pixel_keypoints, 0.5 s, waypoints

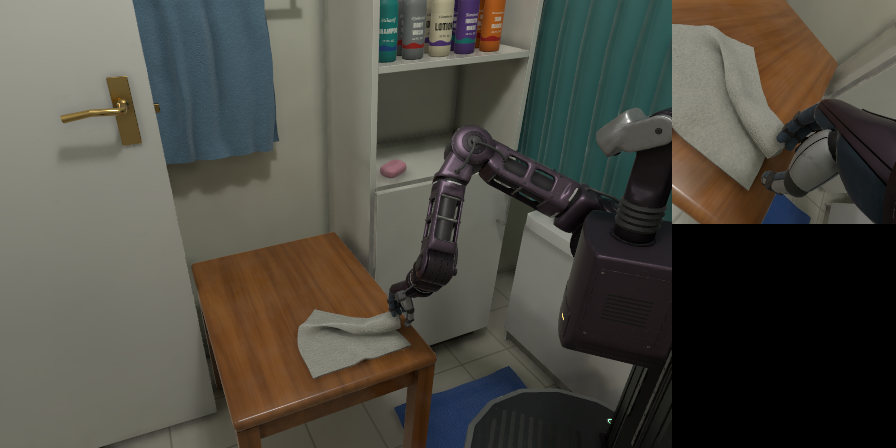R 150 213 1099, 6 90 42, -46 -35 82, 34, tips 12 16 104, 18 63 105, 4 62 105, -10 63 102, -23 65 91. Camera 1299, -2 -87 -49

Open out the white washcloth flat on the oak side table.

R567585501572658507561641502t500500500i499498500m500502501l500500501
